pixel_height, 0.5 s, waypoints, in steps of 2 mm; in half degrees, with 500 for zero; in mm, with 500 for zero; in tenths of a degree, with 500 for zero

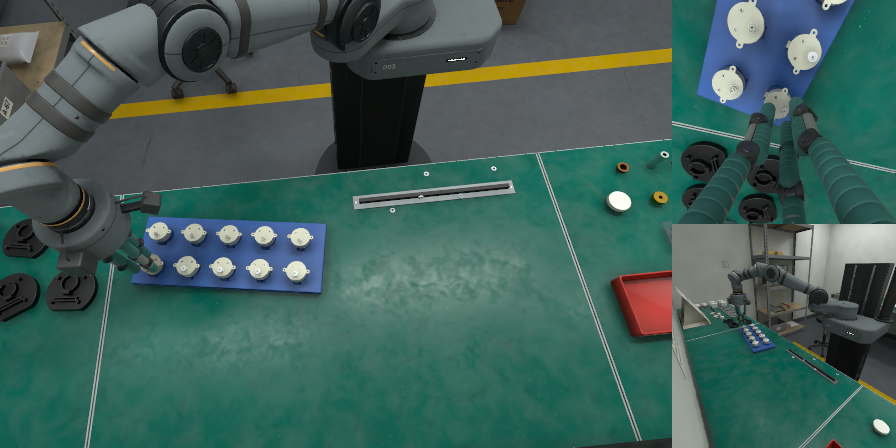R -360 657 234, 0 100 0, 89 0 -45, 20. Base. Camera 1528, -4 91 41, 100 4 0

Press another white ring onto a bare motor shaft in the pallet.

R250219439
